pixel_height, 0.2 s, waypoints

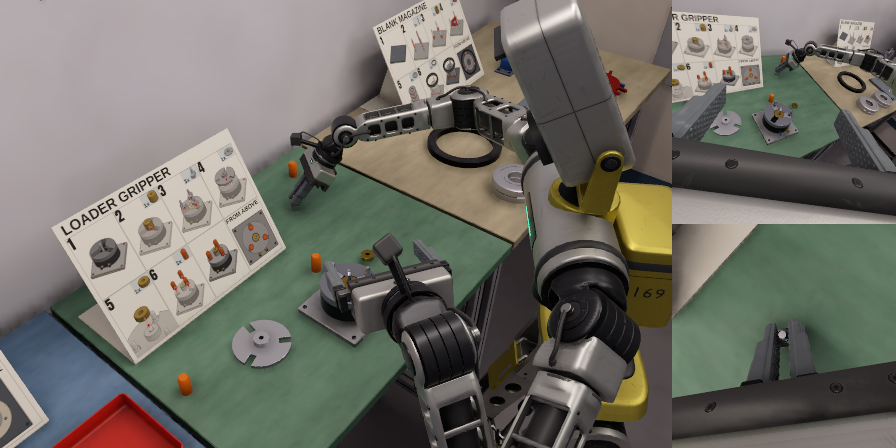R -110 956 1233, -58 80 -15, -26 0 97, 11. L 45 567 598, -25 30 92, 96 -5 27, 110. Base. Camera 990, -1 64 76, 100 1 0

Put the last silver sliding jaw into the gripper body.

R294195041500501500489 L375260424 B500500500
